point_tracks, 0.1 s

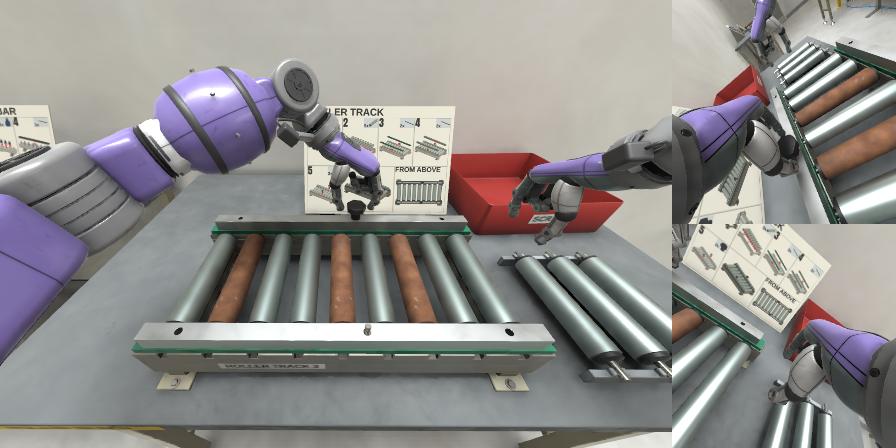R 325 -2 380, 0 78 63, -1 -63 78, 35, tips 15 12 124, 14 81 125, 6 44 74, -10 40 66. L 40 -39 446, 1 77 64, -100 3 -1, 28, tips 15 -17 125, 15 -77 126, 6 -43 74, -10 -40 66. Base. Head 0 39. Camera 1201, 0 -78 -63
0: (573.6, 153.1, 0.305)
1: (538.0, 232.8, 0.359)
2: (515.9, 212.3, 0.402)
3: (0.015, 0.012, 0.124)
4: (0.014, 0.081, 0.125)
5: (0.006, 0.044, 0.074)
6: (-0.010, 0.040, 0.066)
10: (358.1, 143.5, 0.370)
11: (342.9, 203.9, 0.446)
12: (367.2, 203.3, 0.447)
13: (0.015, -0.017, 0.125)
14: (0.015, -0.077, 0.126)
15: (0.006, -0.043, 0.074)
16: (-0.010, -0.040, 0.066)
base: (0.000, 0.000, 0.000)
head: (0.001, 0.678)

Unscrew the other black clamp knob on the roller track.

0: (573.7, 153.1, 0.304)
1: (538.0, 232.8, 0.358)
2: (516.0, 212.3, 0.401)
4: (0.014, 0.082, 0.125)
5: (0.006, 0.043, 0.074)
6: (-0.010, 0.041, 0.066)
10: (358.4, 143.4, 0.370)
11: (342.9, 202.2, 0.450)
12: (367.1, 204.9, 0.442)
15: (0.006, -0.044, 0.073)
